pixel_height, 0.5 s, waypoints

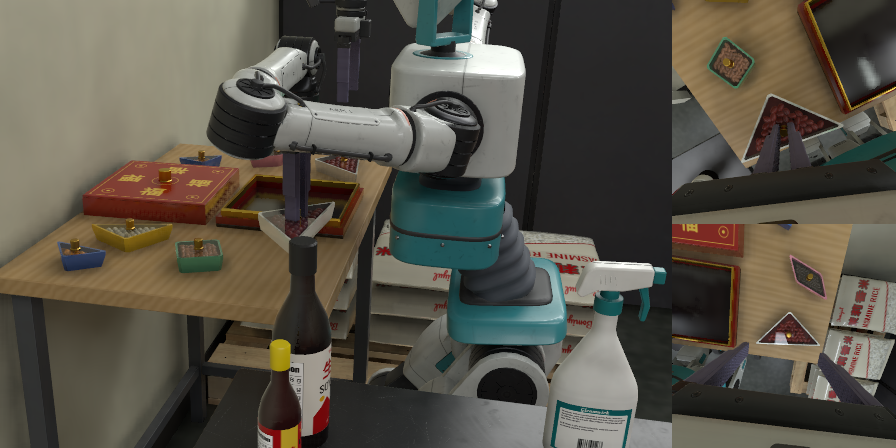R 38 365 1808, 0 100 0, 18 0 98, 128. L -53 464 1274, 1 100 0, 51 0 86, 14. Base. Camera 562, 1 36 93, 100 -3 0

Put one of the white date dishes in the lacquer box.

R347090197 L322171108500488500486
